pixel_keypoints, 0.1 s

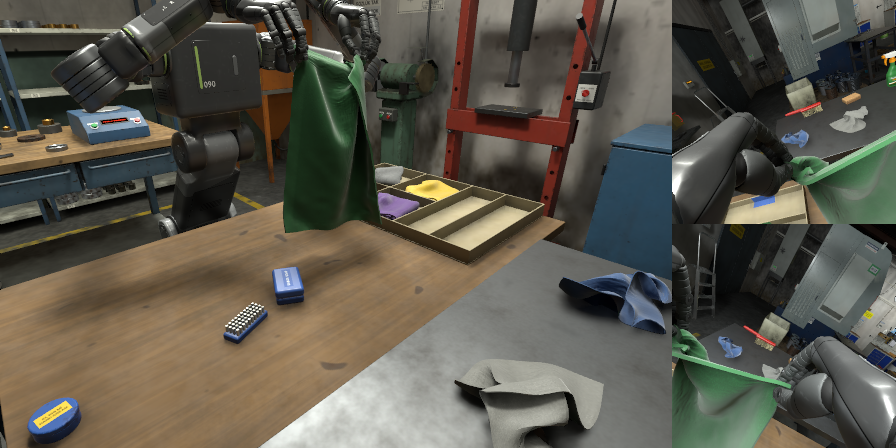R -72 -323 753, 44 87 22, 64 -13 -76, 0, tips 16 43 123, 18 58 126, 5 55 125, -13 50 122, -28 53 109. L 51 -365 850, 11 99 -4, -73 11 68, 0, tips 13 -43 122, 18 -58 126, 3 -56 126, -13 -49 122, -27 -51 109. Base. Camera 1272, -2 -91 -42

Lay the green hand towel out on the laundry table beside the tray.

R435155501461251496467243496t503526487i503481493m500493497r500500500l500500500 L515183516516262507524257510t506476488i502520492m502510495r500500500l500500500
